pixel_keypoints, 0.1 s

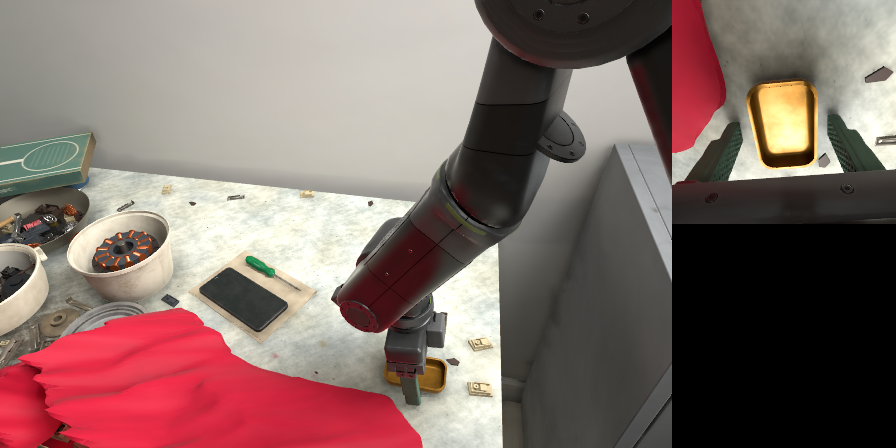R 118 215 676, 20 78 59, 25 -62 74, 76. Camera 613, -5 -78 -63

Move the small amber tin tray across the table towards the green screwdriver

R569635501576745520581690484
